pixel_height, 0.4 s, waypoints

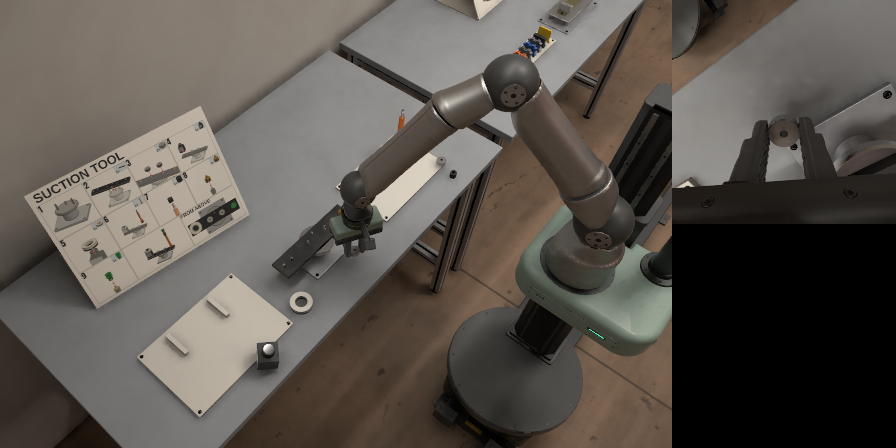R 59 1201 804, 0 100 1, -93 0 -36, 25. Base. Camera 1249, 1 81 59, 100 -1 0

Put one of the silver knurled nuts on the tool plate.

R333221112500475500490 B500500500
